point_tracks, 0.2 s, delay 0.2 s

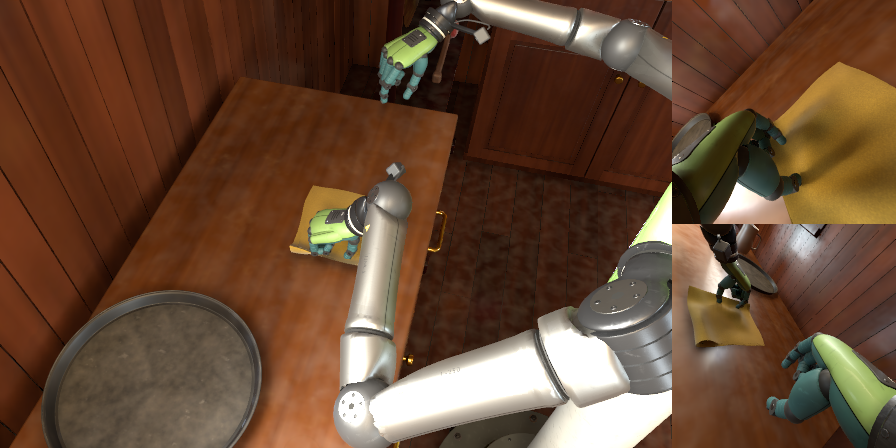R 125 -267 1225, -21 72 66, -81 25 -52, 29, tips 15 17 124, 15 78 125, 6 43 75, -10 40 66, -21 39 60. L -7 49 1134, -1 63 77, 93 29 -23, 29, tips 15 -16 124, 15 -77 125, 6 -43 74, -10 -40 66, -21 -39 60. Camera 927, 0 -63 -78
0: (412.1, 40.6, 1.146)
1: (404.1, 92.7, 1.238)
2: (386.1, 95.8, 1.213)
3: (0.015, 0.017, 0.124)
4: (0.015, 0.078, 0.125)
5: (0.006, 0.043, 0.075)
6: (-0.010, 0.040, 0.066)
7: (-0.021, 0.039, 0.060)
10: (331.6, 207.4, 1.042)
11: (343.4, 252.2, 1.129)
12: (319.6, 244.4, 1.140)
13: (0.015, -0.016, 0.124)
14: (0.015, -0.077, 0.125)
15: (0.006, -0.043, 0.074)
16: (-0.010, -0.040, 0.066)
17: (-0.021, -0.039, 0.060)

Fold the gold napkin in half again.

0: (412.2, 40.7, 1.146)
1: (404.1, 92.8, 1.238)
2: (386.1, 95.9, 1.212)
3: (0.015, 0.016, 0.125)
4: (0.016, 0.079, 0.125)
5: (0.006, 0.043, 0.074)
6: (-0.010, 0.041, 0.066)
10: (370.6, 214.0, 1.034)
11: (379.7, 258.8, 1.121)
12: (355.6, 251.0, 1.133)
13: (0.016, -0.015, 0.124)
14: (0.015, -0.076, 0.125)
